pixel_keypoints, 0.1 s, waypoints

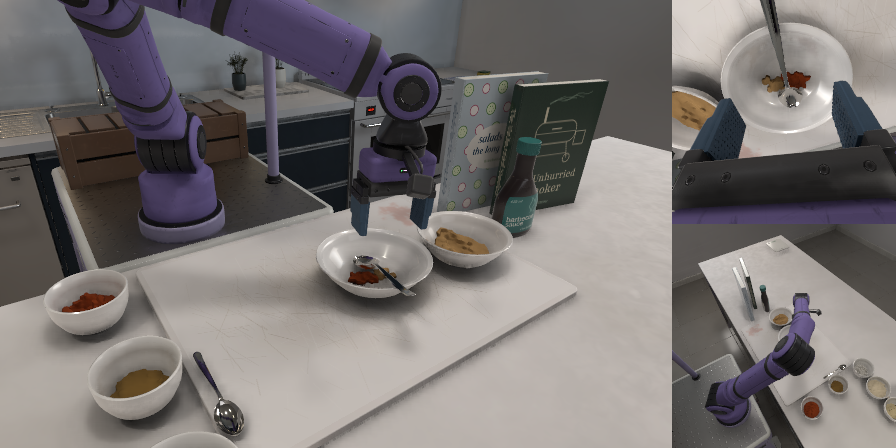R 79 -6 665, -6 89 45, -95 9 -31, 85. Camera 452, 2 -89 -46

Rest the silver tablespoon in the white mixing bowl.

R568326461592449466519458460
